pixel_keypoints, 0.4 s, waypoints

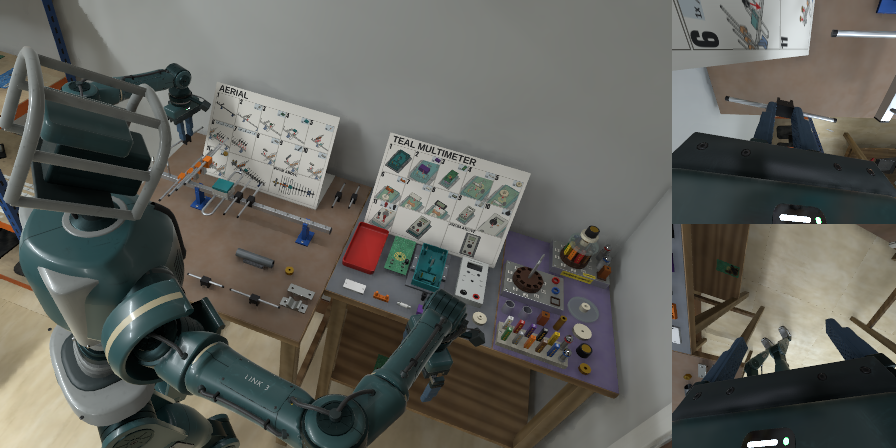R 165 297 967, -11 70 71, 23 71 -66, 110. L -494 -296 1551, -11 69 72, -52 58 -63, 23. Base. Camera 1056, 11 -70 -71

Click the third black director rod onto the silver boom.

R594668500 L351298400353356406359348404 B500500500
